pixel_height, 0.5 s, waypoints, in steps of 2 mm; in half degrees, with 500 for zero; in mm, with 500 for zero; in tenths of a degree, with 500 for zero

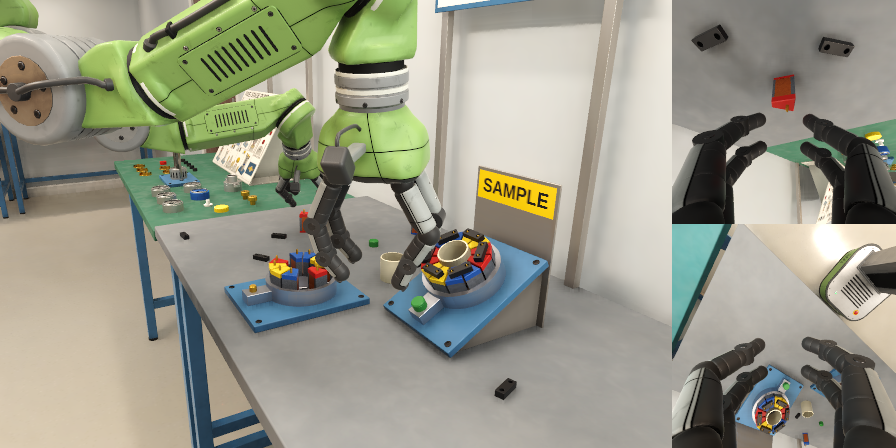R 36 182 444, 5 99 13, -93 0 36, 40, tips 18 -28 146, 18 28 147, -18 28 146, -18 -28 147. L -72 301 1142, 6 82 57, -99 0 11, 40, tips 18 28 147, 18 -28 147, -18 -28 146, -18 28 147. Base. Camera 1263, 0 31 95, 100 1 0

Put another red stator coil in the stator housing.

R375261541500500500499t500501500i500500500m500500500r500500500 L305206468500501500499t500500500i500500500m500500500r500499500 B499500500
